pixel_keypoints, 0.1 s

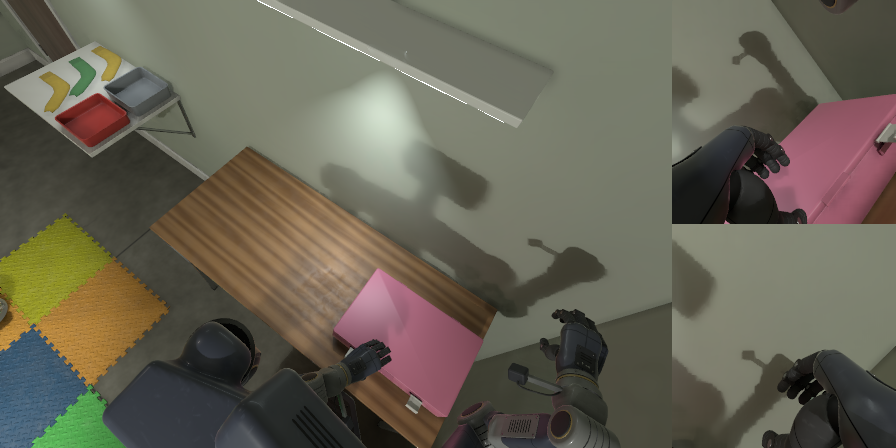R 453 222 690, 22 5 98, 47 -88 -6, 44, tips 15 17 124, 21 76 125, 4 77 125, -13 77 122, -27 79 109. L 118 401 955, 37 25 89, -80 57 18, 50, tips 15 -15 124, 21 -79 125, 4 -80 125, -13 -80 122, -27 -82 109. Base. Camera 1161, 6 -49 -87

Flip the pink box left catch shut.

R743684500705678500723635500t500500500i500500500m500500500r500500500l500500500 L524708501525710501546690502t500500500i500500500r500500500l500500500 B500500500
